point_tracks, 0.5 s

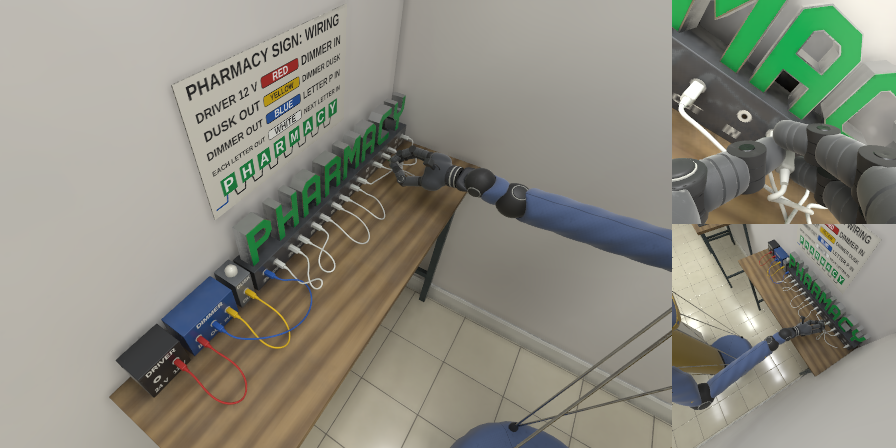R 187 -186 1147, -72 -30 62, 43 -90 8, 0, tips 0 -10 175, 15 1 174, -15 14 180. Base. Camera 1608, 1 -69 -72
0: (430.9, 170.3, 1.072)
1: (394.9, 165.0, 1.146)
2: (397.6, 159.2, 1.148)
3: (0.000, -0.010, 0.175)
4: (0.015, 0.001, 0.174)
5: (-0.015, 0.014, 0.180)
base: (0.000, 0.000, 0.000)

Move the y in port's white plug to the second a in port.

0: (426.8, 172.2, 1.071)
1: (391.0, 166.8, 1.145)
2: (393.8, 161.0, 1.146)
3: (0.000, 0.000, 0.171)
5: (-0.015, -0.001, 0.173)
